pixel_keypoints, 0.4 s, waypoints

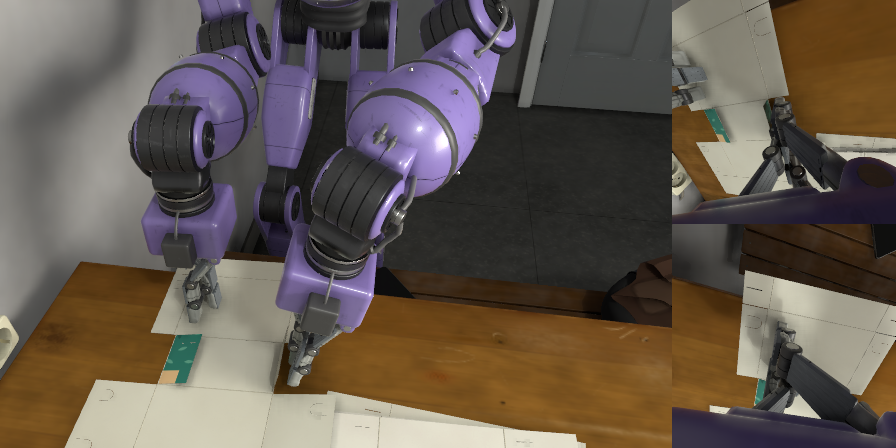R -169 98 824, 1 76 65, 99 6 -9, 0. L -44 149 730, -26 72 65, 96 26 9, 0. Camera 618, -1 -76 -65

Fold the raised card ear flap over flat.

R357510505364611505379613505 L477589503
